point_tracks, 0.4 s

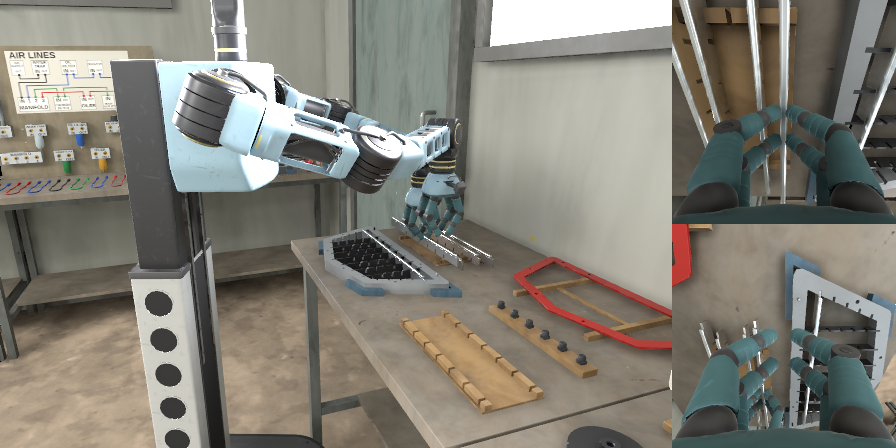R 243 9 1119, 2 96 29, -95 11 -29, 13, tips 19 -15 131, 19 14 131, -19 14 131, -19 -14 131. L 236 25 1320, 2 96 29, -95 11 -29, 1, tips 19 8 130, 19 -9 130, -19 -9 130, -19 8 130. Base. Camera 467, -2 -96 -29
0: (440.6, 176.6, 1.084)
1: (444.5, 226.0, 1.123)
2: (432.2, 227.6, 1.114)
3: (0.019, -0.015, 0.131)
4: (0.019, 0.014, 0.131)
5: (-0.019, 0.014, 0.131)
6: (-0.019, -0.014, 0.131)
10: (421.1, 189.8, 1.285)
11: (416.3, 232.4, 1.317)
12: (423.2, 231.6, 1.323)
13: (0.019, 0.008, 0.130)
14: (0.019, -0.009, 0.130)
15: (-0.019, -0.009, 0.130)
16: (-0.019, 0.008, 0.130)
base: (0.000, 0.000, 0.000)

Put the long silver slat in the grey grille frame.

0: (440.5, 176.6, 1.084)
1: (444.3, 226.0, 1.123)
2: (432.1, 227.5, 1.114)
3: (0.019, -0.014, 0.131)
10: (403.5, 182.2, 1.245)
11: (399.2, 226.4, 1.276)
12: (405.9, 225.5, 1.282)
13: (0.019, -0.011, 0.119)
14: (0.019, 0.020, 0.111)
15: (-0.019, 0.020, 0.111)
16: (-0.019, -0.021, 0.111)
